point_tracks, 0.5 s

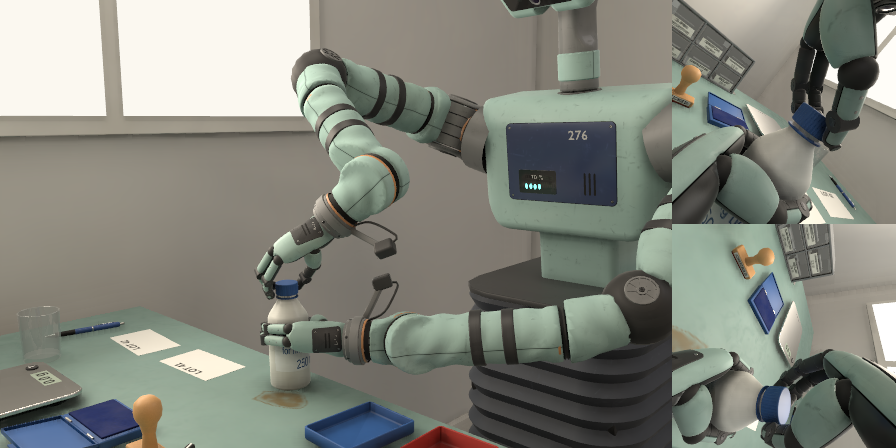R -70 89 932, -20 75 63, -92 7 -38, 26, tips 10 21 103, 21 64 105, 5 56 103. L -82 147 959, -59 -4 81, 80 -9 59, 23, tips 16 -20 102, 16 -58 101, 3 -55 103. Camera 365, -2 -99 -14
0: (299.8, 222.7, 0.856)
1: (300.8, 284.1, 0.941)
2: (269.9, 287.5, 0.923)
3: (0.010, 0.021, 0.103)
4: (0.021, 0.064, 0.105)
5: (0.005, 0.056, 0.103)
10: (326.3, 338.4, 0.862)
11: (291.2, 320.8, 0.971)
12: (265.7, 326.3, 0.946)
13: (0.016, -0.020, 0.102)
14: (0.016, -0.058, 0.101)
15: (0.003, -0.055, 0.103)

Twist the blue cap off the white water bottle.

0: (300.0, 222.8, 0.854)
1: (310.6, 283.2, 0.945)
2: (259.9, 288.8, 0.916)
3: (0.013, 0.005, 0.104)
4: (0.020, 0.073, 0.106)
5: (0.005, 0.073, 0.105)
10: (325.8, 340.1, 0.864)
11: (286.4, 323.5, 0.969)
12: (269.7, 327.1, 0.952)
13: (0.019, -0.064, 0.079)
14: (0.016, -0.030, 0.092)
15: (0.004, -0.044, 0.098)
